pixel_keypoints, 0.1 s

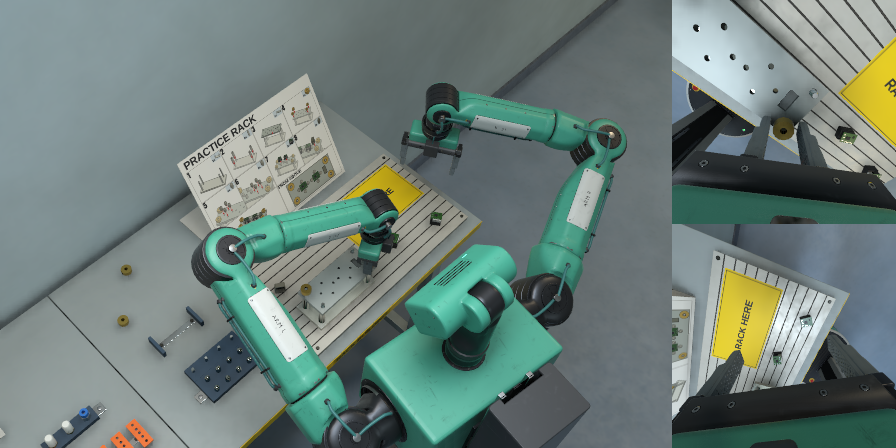R 222 -145 1846, -5 57 82, 97 22 -10, 110. L 79 90 1796, -4 57 82, 25 -79 56, 35. Base. Camera 1616, 4 -57 -82

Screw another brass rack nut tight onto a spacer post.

R598360500 L537513500533541500532570500 B500500500
